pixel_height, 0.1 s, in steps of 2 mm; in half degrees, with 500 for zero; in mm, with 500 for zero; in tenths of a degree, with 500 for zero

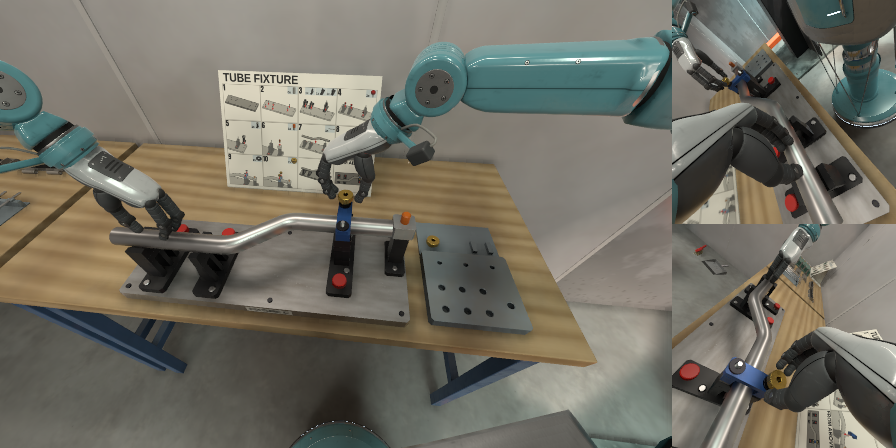R 17 307 351, 0 100 0, -96 0 30, 33, tips 16 22 125, 21 70 125, 4 71 125. L -316 328 284, -17 99 1, -99 -17 2, 30, tips 15 -24 125, 24 -69 126, 6 -69 125. Base. Camera 1338, 0 74 67, 100 0 0

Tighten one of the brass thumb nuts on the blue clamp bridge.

R345192515499452500501t500499500i500500500m500500500 L152229502500500501503t500500500i501494501m500500500 B500500500
